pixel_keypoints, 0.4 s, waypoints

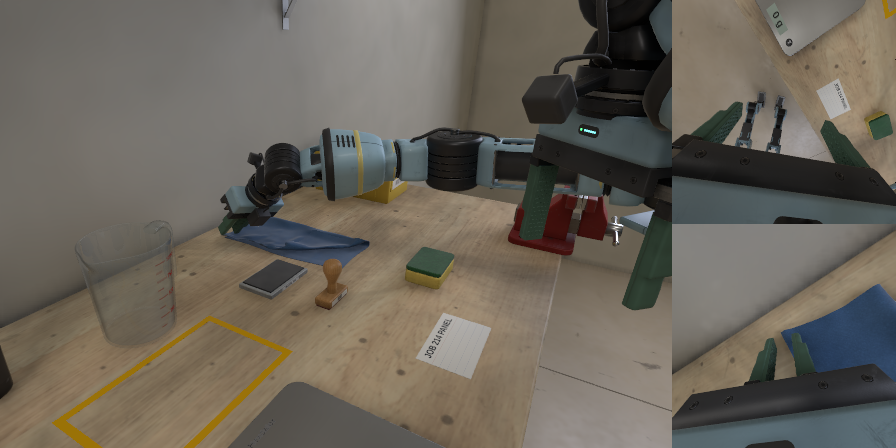R -224 8 913, -61 53 59, 67 -5 74, 23. L 209 26 368, -2 92 40, -26 -39 88, 110. Camera 403, 2 -92 -40

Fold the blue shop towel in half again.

R424427473386481475407482478 L781332500
